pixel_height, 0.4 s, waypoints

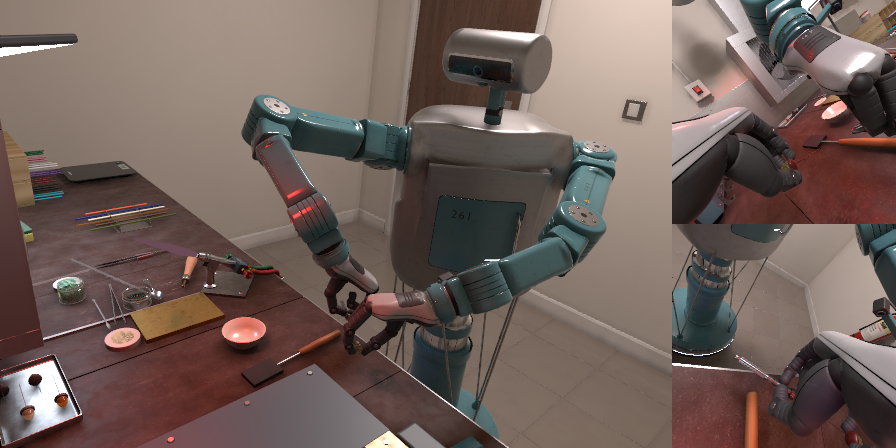R 58 516 777, -14 99 -2, 99 14 8, 0, tips 18 37 107, 19 53 108, 7 44 63. L 72 490 665, -48 88 2, 87 46 18, 12, tips 15 -32 124, 21 -60 125, 4 -58 125. Camera 569, 3 39 92, 100 -7 0

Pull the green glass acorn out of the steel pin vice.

R337314058500548497501t500505498i501494495m500500500 L358343079500500500488t501491497i500506498m500503499
